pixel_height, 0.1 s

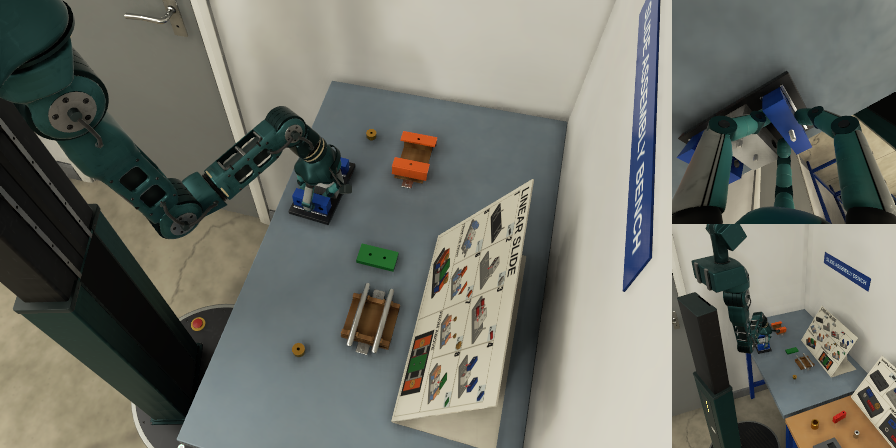R -117 1081 768, -15 99 -5, -97 -15 -17, 36, tips 0 -23 153, 20 12 152, -29 17 155. Base. Camera 1128, -5 84 54, 100 6 0

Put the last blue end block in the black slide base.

R314196047500500500484t500517491i491495496m500500500 B500500500
